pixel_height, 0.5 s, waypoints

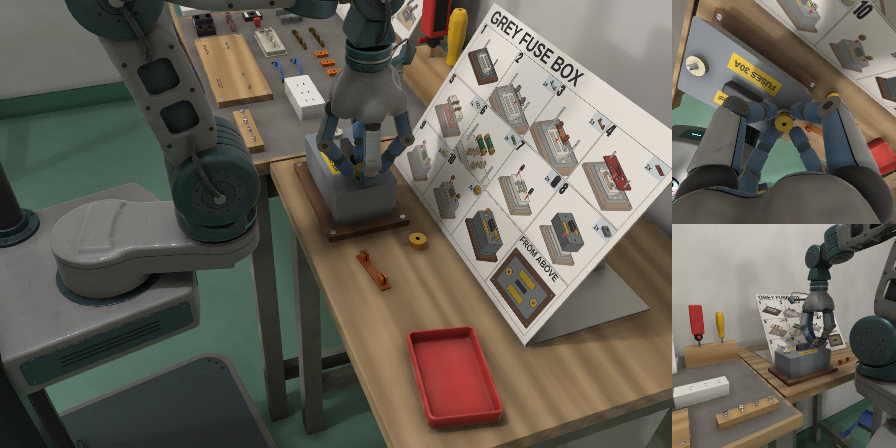R 40 528 744, 0 100 0, 13 0 -99, 30, tips 0 -25 157, 24 0 157, 0 24 157, -24 0 157. Base. Camera 633, 0 65 76, 100 0 0

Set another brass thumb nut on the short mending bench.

R363164104500492499490t500505500i495500500m500495500r505500500 B500500500
